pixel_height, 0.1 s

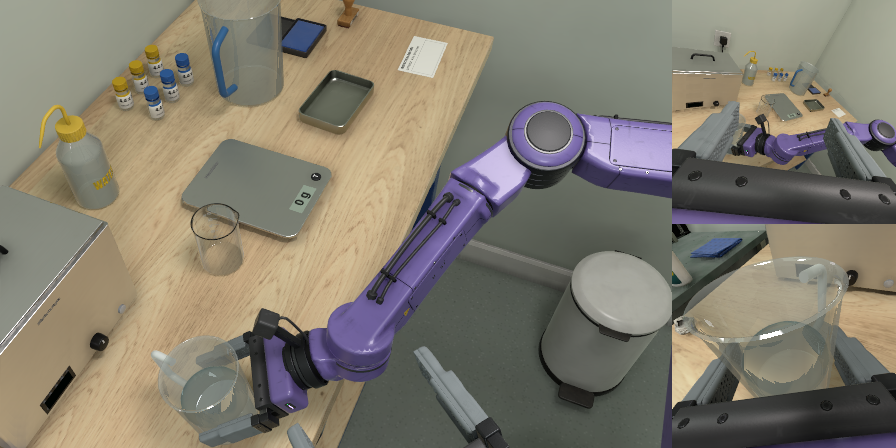R -157 782 355, -89 43 -15, -17 0 99, 93. L 24 443 193, -42 23 88, 86 -22 46, 94. Camera 851, 0 77 63, 100 0 0

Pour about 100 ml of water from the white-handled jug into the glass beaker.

R216399059500500500490 L369407408
